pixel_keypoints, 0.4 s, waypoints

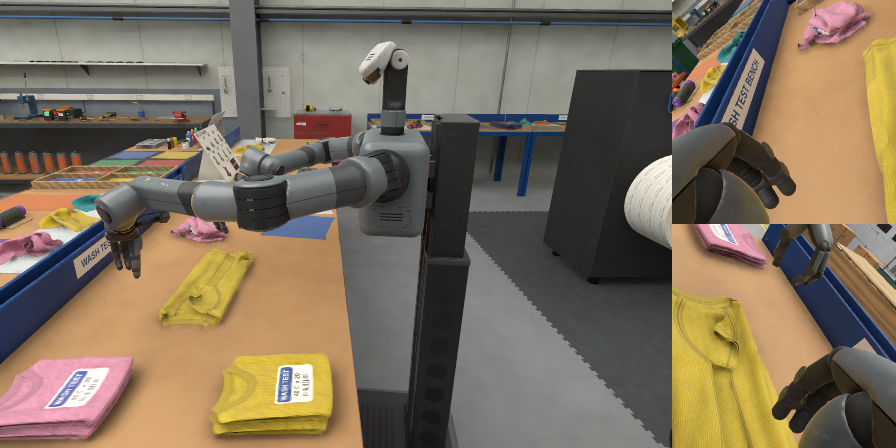R -325 7 1299, 0 94 35, -77 22 -60, 40, tips 17 19 124, 26 75 125, 6 75 125, -15 75 121. L -503 109 1033, -1 94 35, 52 30 -80, 39, tips 17 -19 124, 26 -75 125, 6 -75 125, -15 -75 121. Base. Camera 606, 1 -94 -35

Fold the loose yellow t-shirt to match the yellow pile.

R386471392397528398382535394t500501500i500499500m500498500r500499500 L302505489310580491310566489t500499500i500502500m500502500r500502500 B500500500
